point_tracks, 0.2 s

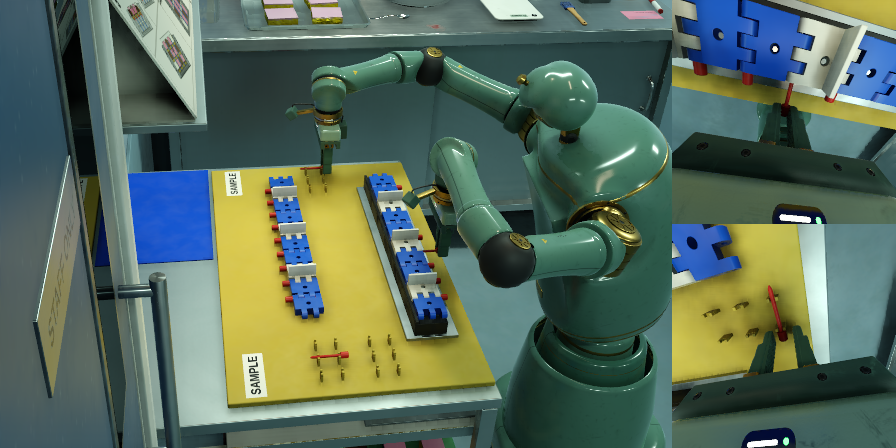R -24 -142 2097, -4 84 55, -15 -55 82, 25. L 217 49 1779, -4 83 56, -14 -56 82, 10. Base. Camera 1083, 4 -83 -56
0: (326.6, 119.4, 2.031)
1: (326.5, 168.9, 2.078)
2: (323.8, 159.6, 2.115)
10: (447.5, 197.4, 1.712)
11: (439.1, 242.8, 1.791)
12: (442.7, 251.4, 1.767)
base: (0.000, 0.000, 0.000)

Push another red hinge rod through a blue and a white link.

0: (326.7, 119.3, 2.031)
1: (326.5, 168.8, 2.078)
2: (323.8, 159.5, 2.115)
10: (444.7, 197.6, 1.712)
11: (436.9, 244.4, 1.787)
12: (439.3, 250.2, 1.770)
